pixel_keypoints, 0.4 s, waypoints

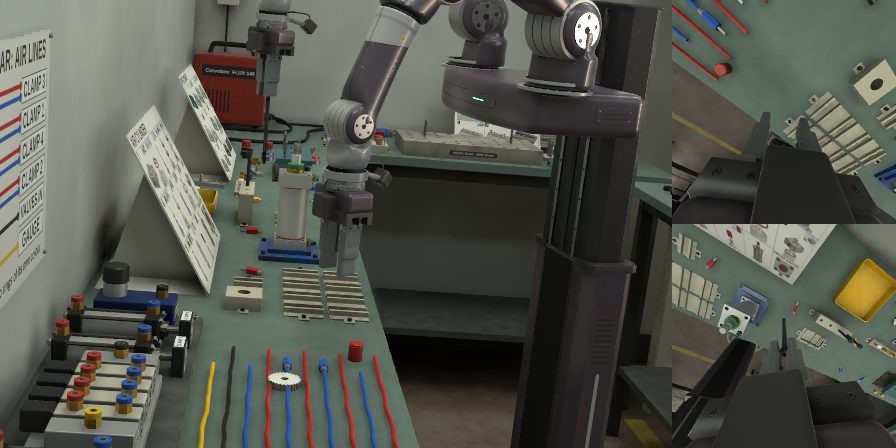R -140 -272 2138, -9 97 22, -68 -23 70, 12. L 2 63 1653, -9 97 23, -57 -24 79, 39. Base. Camera 543, 9 -97 -22

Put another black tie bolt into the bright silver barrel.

R450187456450282460441280452 L507447500 B500500500
